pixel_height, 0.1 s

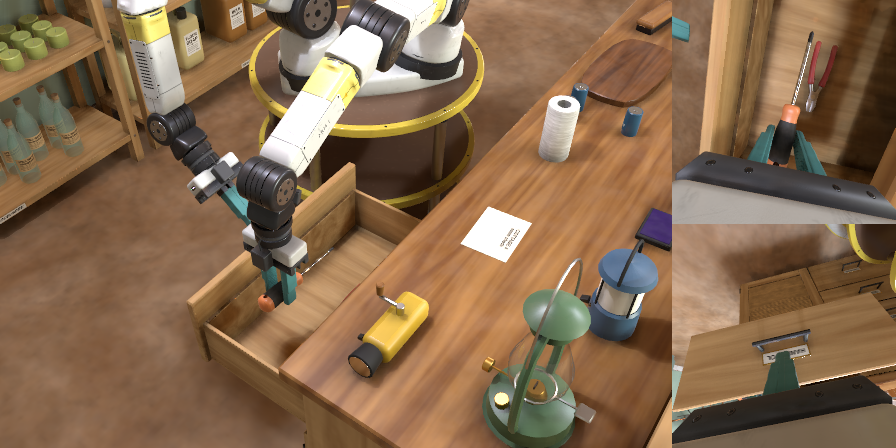R -202 1011 1061, 61 64 -47, 61 -1 79, 0. L -133 999 863, 0 100 0, 79 0 -61, 33. Camera 1144, -2 69 72, 100 3 0

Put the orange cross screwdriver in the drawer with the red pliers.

R253222133 L281302113500500500467
